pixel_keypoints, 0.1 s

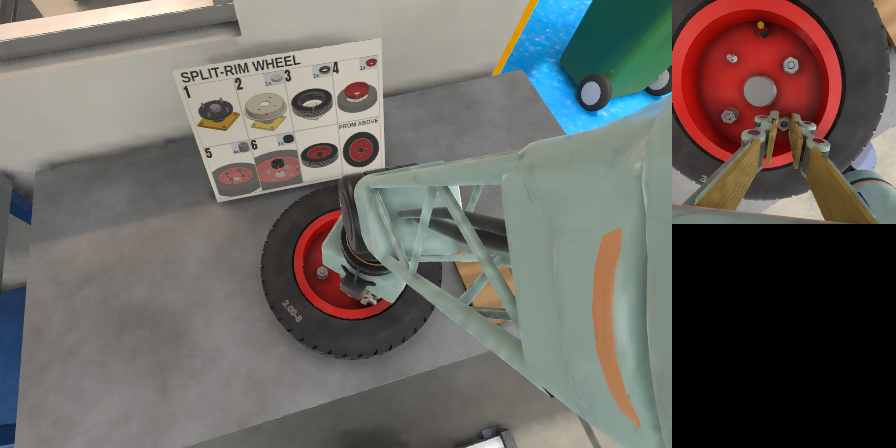R 47 125 688, -2 42 91, 86 46 -20, 18. Base. Camera 1575, 1 -42 -91

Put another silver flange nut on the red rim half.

R530569499520589500529606498 B500500500
